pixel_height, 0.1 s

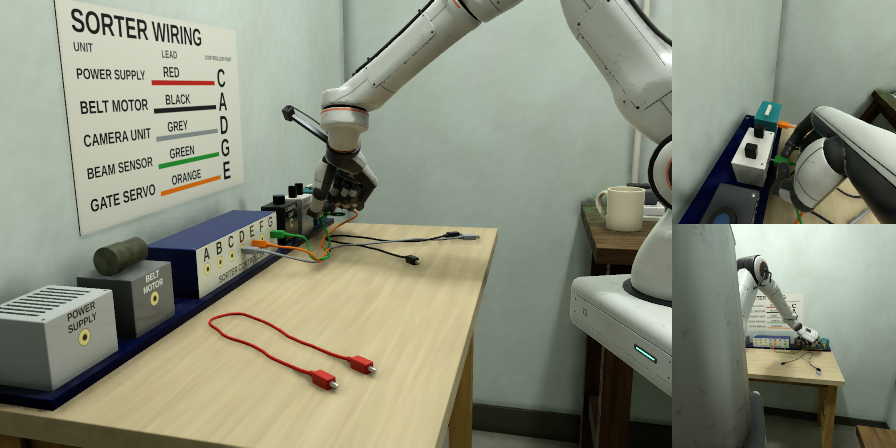R -41 261 1329, -38 91 18, 44 1 90, 0, tips 23 51 154, 26 79 157, 10 64 89, -15 61 79, -32 60 71. Base. Camera 303, -1 20 98, 100 3 0

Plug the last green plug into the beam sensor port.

R317217042500503500500t503516493i503485491m500500500r501501499l500500500 B500500500
